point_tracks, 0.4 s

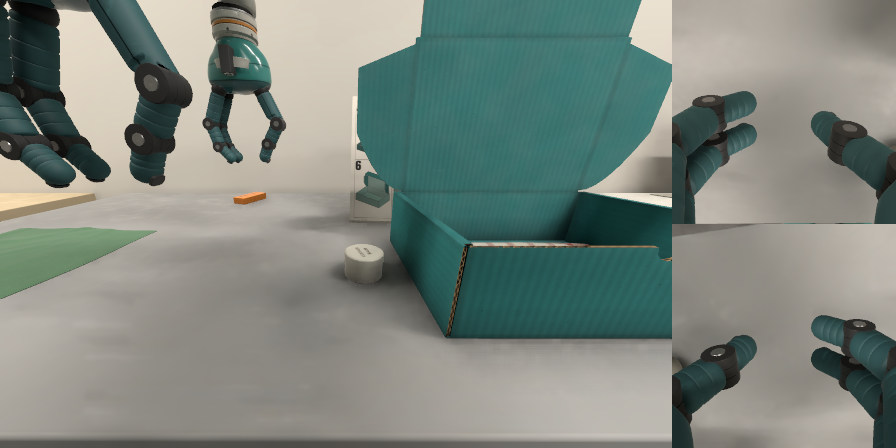R -154 -43 151, -1 94 33, -100 -3 7, 35, tips 0 -26 145, 12 25 147, -12 25 147. L -142 -117 366, -1 95 32, 100 3 -7, 35, tips 0 26 145, 12 -25 147, -12 -25 147. Base. Head 0 19. Camera 152, 0 -95 -33
0: (27.8, -91.2, 0.112)
1: (145.2, 159.5, 0.150)
2: (70.3, 158.4, 0.153)
3: (0.000, -0.026, 0.145)
4: (0.012, 0.025, 0.147)
5: (-0.012, 0.025, 0.147)
10: (238.3, 65.5, 0.328)
11: (264.4, 151.8, 0.365)
12: (232.0, 151.5, 0.368)
13: (0.000, 0.026, 0.145)
14: (0.012, -0.025, 0.147)
15: (-0.012, -0.025, 0.147)
base: (0.000, 0.000, 0.000)
head: (0.000, 0.331)

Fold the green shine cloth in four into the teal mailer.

0: (26.8, -91.1, 0.112)
1: (144.7, 159.5, 0.150)
2: (69.6, 158.5, 0.153)
3: (0.000, -0.027, 0.145)
4: (0.012, 0.026, 0.147)
10: (237.9, 65.6, 0.328)
11: (264.2, 151.8, 0.365)
12: (231.7, 151.6, 0.368)
14: (0.012, -0.026, 0.147)
15: (-0.012, -0.026, 0.147)
base: (0.000, 0.047, 0.000)
head: (0.002, 0.331)
